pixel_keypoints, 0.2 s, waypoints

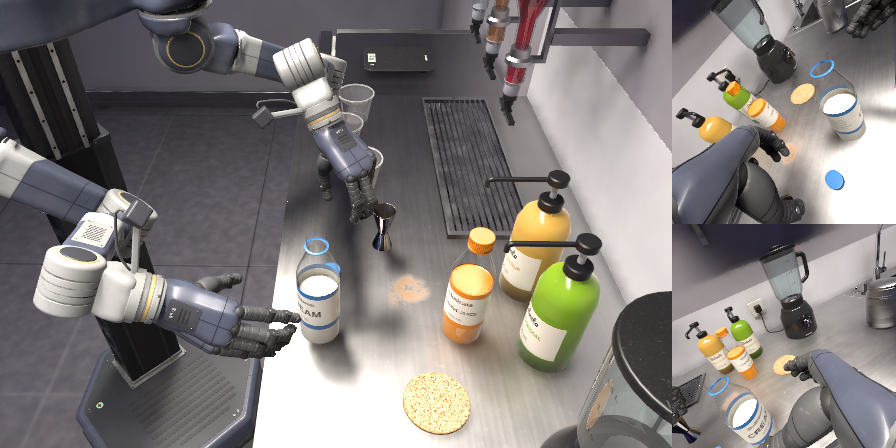R -101 103 740, 56 0 83, 74 45 -50, 96, tips 15 -10 123, 21 103 125, 4 103 125, -13 104 122, -28 102 103. L 11 -33 927, 0 74 67, -69 -49 53, 58, tips 15 -11 124, 24 -83 125, 6 -84 125, -10 -40 66, -21 -39 60. Camera 749, 0 -74 -67

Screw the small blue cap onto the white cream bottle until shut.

R370654547410584531467647534t500500500i500500500m500500500 L496427520482494517511525520t500501500i500500500m500500500r499500500l499500500
